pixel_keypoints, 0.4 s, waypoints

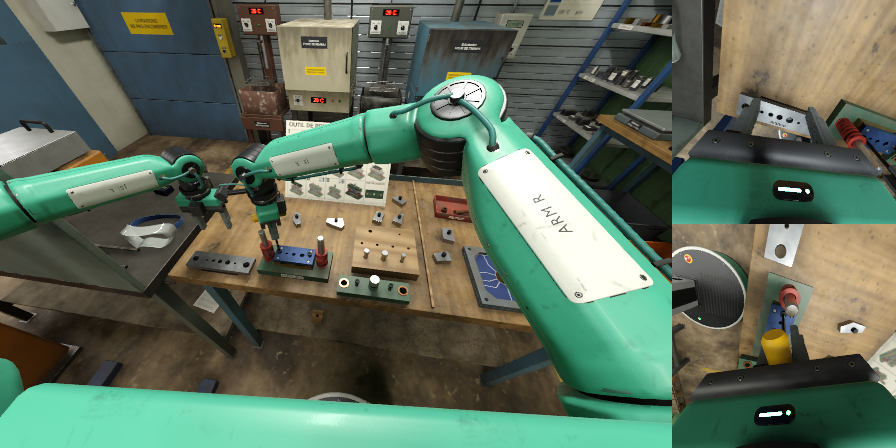R -171 22 619, -1 70 72, -33 -68 65, 19. L -368 3 686, 0 70 71, 100 -2 2, 68. Base. Head 3 46. Camera 611, 0 -70 -72

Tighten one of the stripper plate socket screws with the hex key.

R428460502437517505439505498 L363453500 B500500500 E500500
